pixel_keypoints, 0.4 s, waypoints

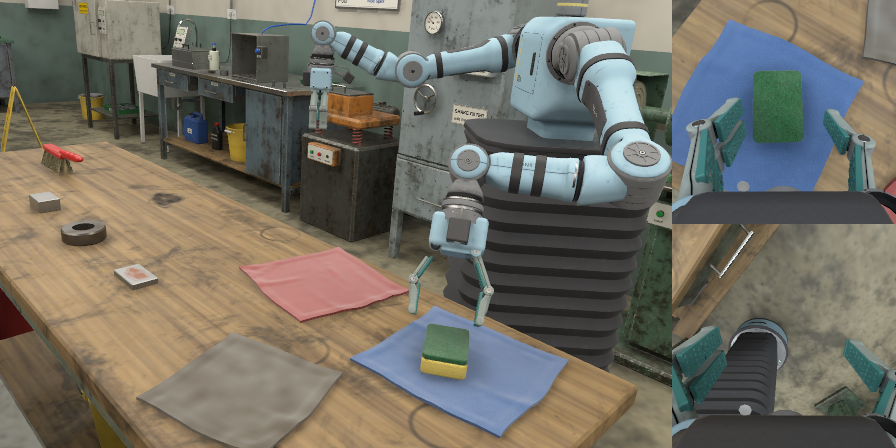R -44 -264 1537, -5 94 34, 4 -34 94, 120. L 165 132 873, -20 96 -20, -96 -15 22, 86. Camera 484, 5 -94 -34

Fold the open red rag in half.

R485281500 L599470569551560587605586578
